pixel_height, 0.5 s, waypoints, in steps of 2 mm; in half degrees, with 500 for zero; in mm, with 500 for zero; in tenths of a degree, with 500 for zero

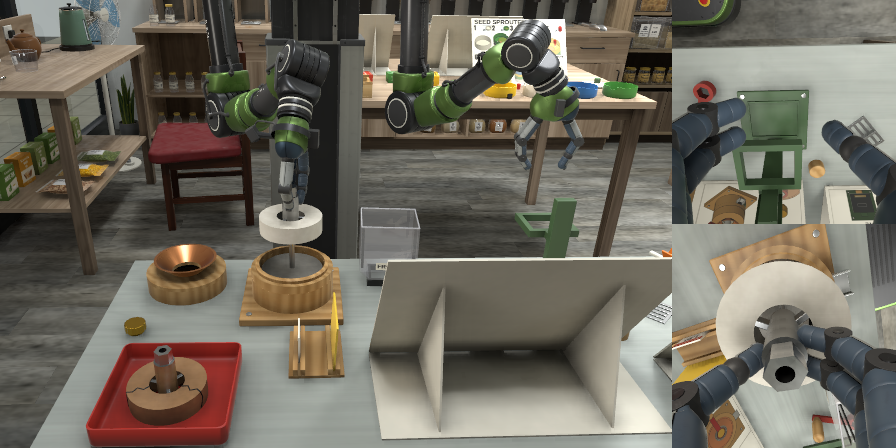R -74 404 957, -3 100 2, 17 -1 98, 18, tips 0 -19 144, 12 17 146, -12 14 146. L 427 374 1101, 0 100 0, 100 0 -7, 55, tips 0 37 145, 12 -35 146, -12 -36 146. Base. Camera 1356, 1 43 90, 100 -1 0

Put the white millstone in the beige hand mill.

R291203471500495500485t500525488i500474486m500479490 L543160491500500500501t500500500i500500500m500500500 B500500500
